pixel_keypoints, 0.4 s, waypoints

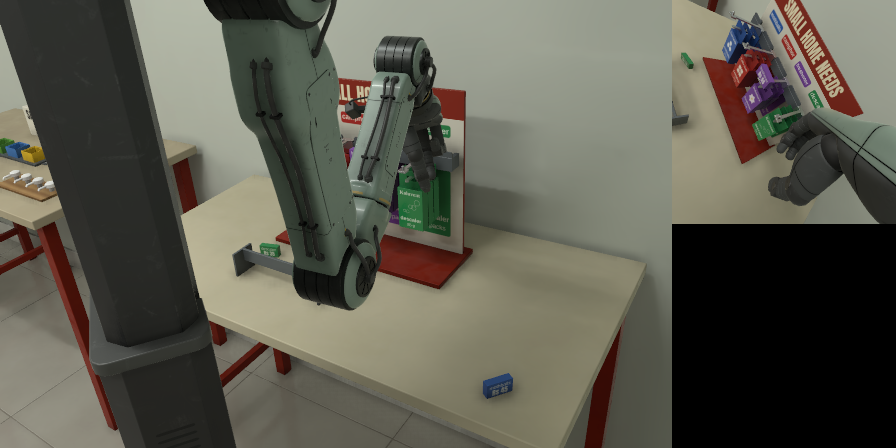R 163 -87 1140, 28 90 33, 14 -38 92, 40, tips 19 26 149, 30 86 150, 8 86 150, -13 49 80. Base. Camera 1522, -9 -88 -47

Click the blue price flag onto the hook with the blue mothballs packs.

R610430461629532450621521451t500500500i500500500m500500500r500500499 B500500500
